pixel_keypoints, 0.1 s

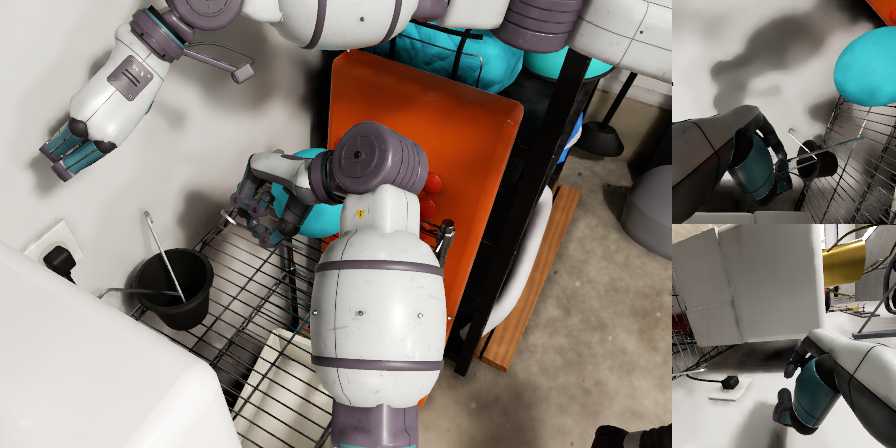R -321 -87 689, -72 38 58, -21 68 -70, 9, tips 24 37 133, 26 79 136, 9 54 93. L -122 10 799, -52 71 47, 60 70 -40, 0, tips 24 -46 133, 28 -66 136, 9 -56 78. Camera 857, 0 -65 -76

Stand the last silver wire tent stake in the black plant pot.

R287319500t500499500i500500500m500500500 L430417488383521471376505470t501493496i502508495m500500500
